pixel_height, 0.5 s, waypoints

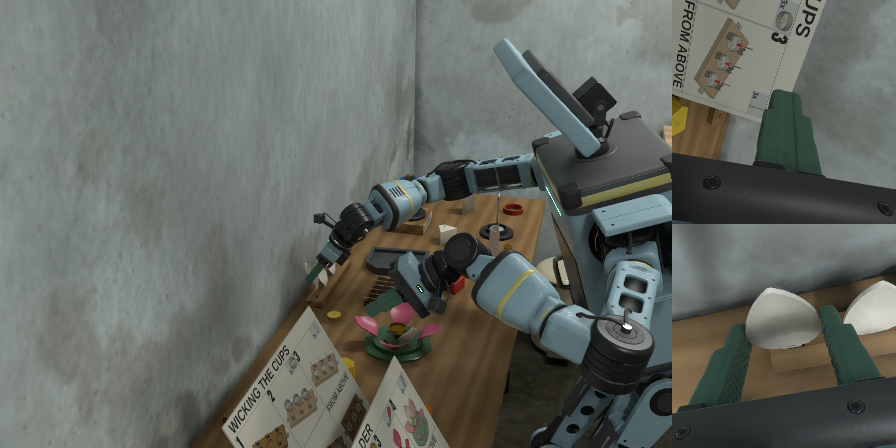R -83 1001 1950, -56 81 17, 30 1 95, 51. L 51 755 1317, -82 57 12, -56 -82 7, 0. Base. Camera 1096, -1 40 92, 100 2 0

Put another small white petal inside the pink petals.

R313261127500500500490 L372308341 B500500500
